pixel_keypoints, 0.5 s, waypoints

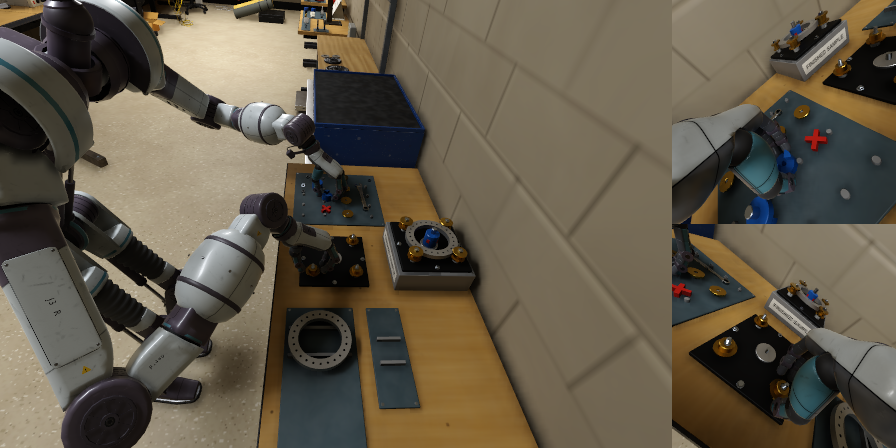R -64 117 923, -5 76 64, 98 -8 17, 41, tips 21 27 153, 34 88 155, 9 88 155. L -31 -110 1212, -8 75 66, -97 -20 10, 35, tips 22 -29 153, 34 -85 154, 9 -85 154. Base. Camera 1554, 8 -74 -66

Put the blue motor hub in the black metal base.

R476513500463562499488559501t500499500i499502500m500502500 L493412500485453499496455501t500492498i499503500m499504499 B500500500
